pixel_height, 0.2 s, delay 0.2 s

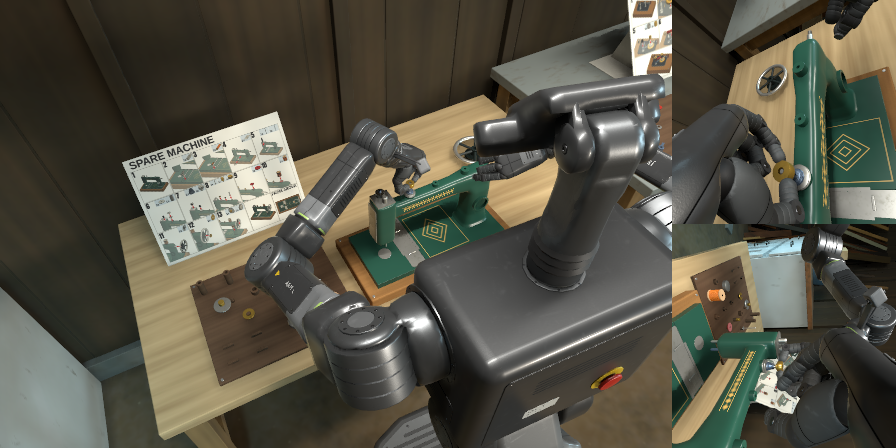R 260 755 793, -54 68 50, -78 -18 -60, 10, tips 15 29 124, 15 64 125, 6 43 75, -10 40 66, -22 39 59. L 103 796 809, 0 100 0, -65 0 -76, 7, tips 18 -30 107, 18 -62 108, 7 -43 74, -10 -40 66, -21 -40 59. Base. Camera 1036, -6 75 66, 100 8 0

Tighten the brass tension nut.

R482173280500500500501t500500500i499501501m500500500r500500499l500500500 L409185239500500500493t500495497i501506497m500500496r500500497l501500497 B500500500
